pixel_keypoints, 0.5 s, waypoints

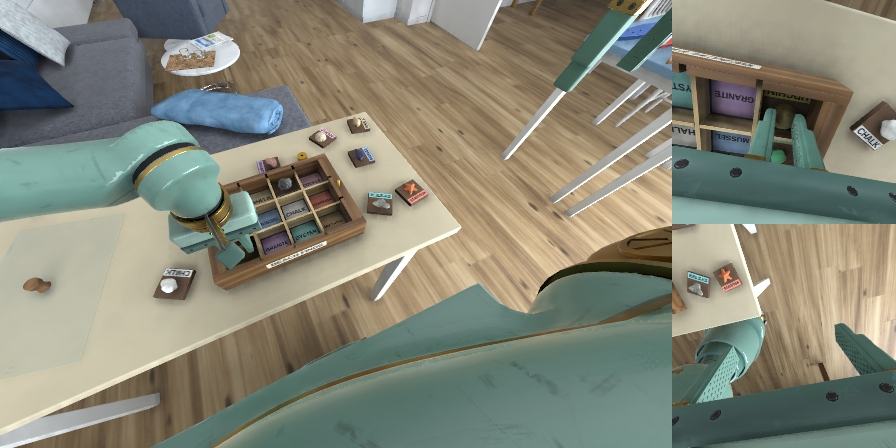R 337 -197 282, 0 50 86, 92 -35 20, 110. L -178 45 416, -2 50 87, -92 33 -21, 19. Base. Camera 1230, 0 -51 -86

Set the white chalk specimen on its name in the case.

R888088507726282504796250504 L356453375384523408403513405 B500500500
